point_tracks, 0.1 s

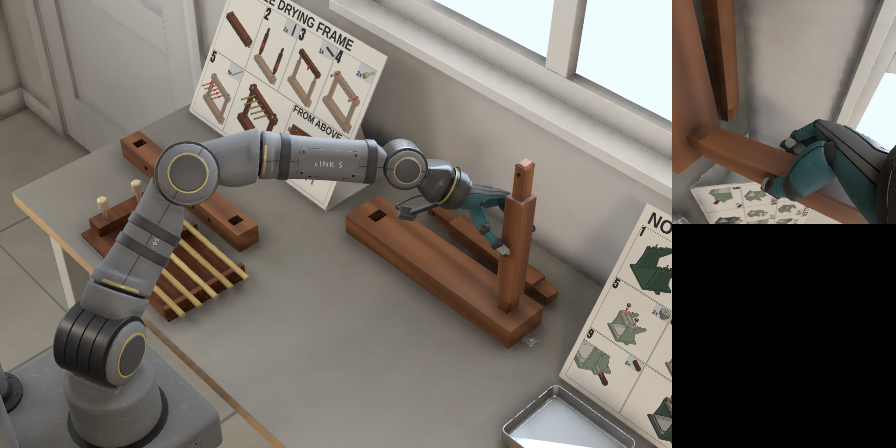R 271 27 1621, 54 84 -2, 74 -46 50, 29, tips 14 15 104, 18 56 105, 3 57 105. Base. Camera 1280, -2 -74 -67
0: (471.3, 173.8, 1.624)
1: (503.4, 248.1, 1.609)
2: (524.4, 233.2, 1.633)
3: (0.014, 0.015, 0.104)
4: (0.018, 0.056, 0.105)
5: (0.003, 0.057, 0.105)
base: (0.000, 0.000, 0.000)

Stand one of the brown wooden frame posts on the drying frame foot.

0: (471.2, 175.1, 1.625)
1: (506.5, 247.1, 1.614)
2: (521.1, 236.8, 1.630)
3: (0.015, 0.036, 0.099)
4: (0.018, 0.044, 0.102)
5: (0.003, 0.049, 0.103)
